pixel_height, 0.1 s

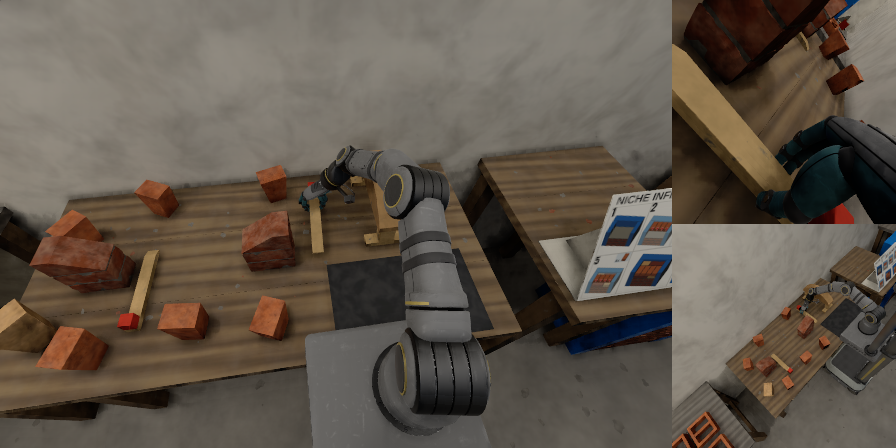R -67 727 572, -1 99 11, -99 0 -10, 26, tips 13 20 104, 18 58 105, 4 58 106. Base. Head -8 55. Camera 773, 0 82 57, 100 0 0

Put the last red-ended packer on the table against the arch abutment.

R316204099500501500485t503533487i499477492m500487496 B500500500
